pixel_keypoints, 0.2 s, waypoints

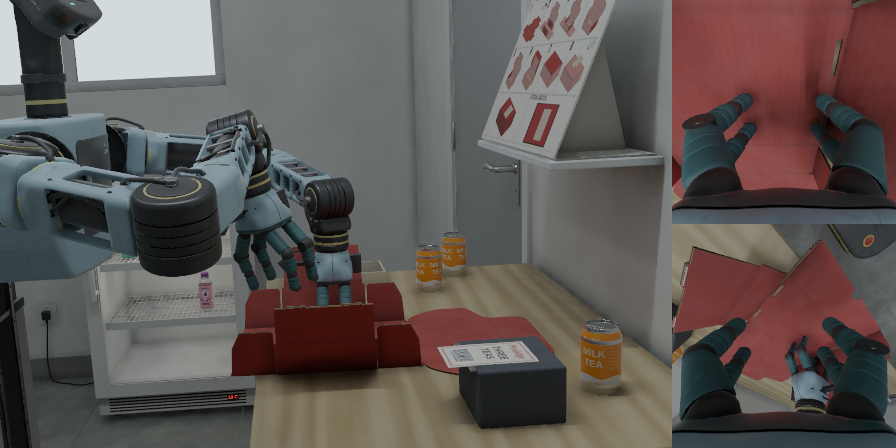R -82 80 1181, 29 93 22, -69 5 72, 79, tips 19 -47 131, 19 48 131, -19 48 131, -19 -48 131. L -1 174 1350, 5 98 18, -2 -18 98, 64, tips 19 40 131, 19 -40 131, -19 -41 131, -19 40 131. Base. Camera 433, -5 -98 -18

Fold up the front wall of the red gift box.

R392508533454596538402624516t500500500i500500500m500500500r500500500 L495552500498640503499665499t500500500i500497501m500501500r500500500 B500500500
